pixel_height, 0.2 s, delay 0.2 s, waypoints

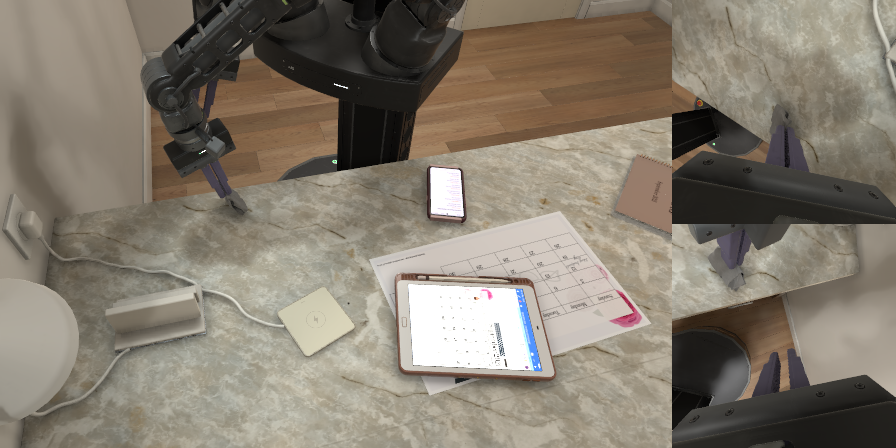R -273 637 845, -31 95 -3, -93 -31 -20, 14. L -213 707 684, 17 98 10, -84 19 -51, 3. Camera 774, 1 76 64, 100 -2 0

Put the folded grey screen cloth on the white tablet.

R199109137 L223186072500500500498
